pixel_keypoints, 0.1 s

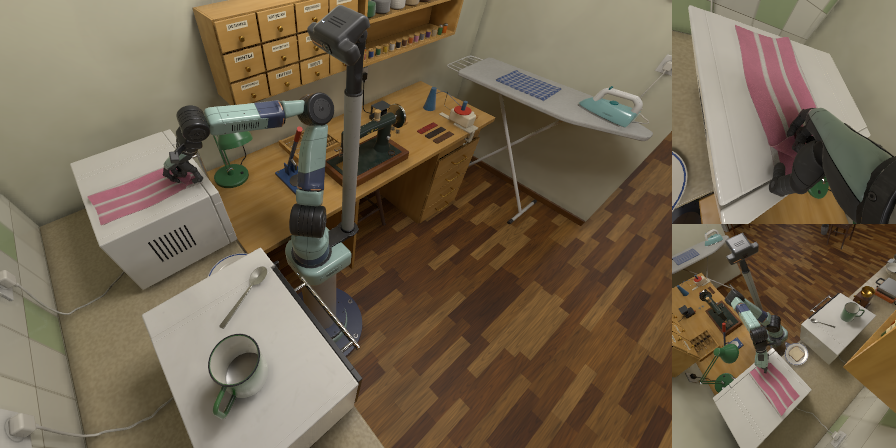R -489 -135 1024, 10 65 75, -99 -4 16, 28, tips 16 17 107, 16 77 107, 6 44 74, -10 40 66, -21 39 59. Camera 711, 0 -64 -77

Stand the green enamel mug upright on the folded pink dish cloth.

R344393500367438500356438499t500500500i500500500m500500500r500500499l500500499
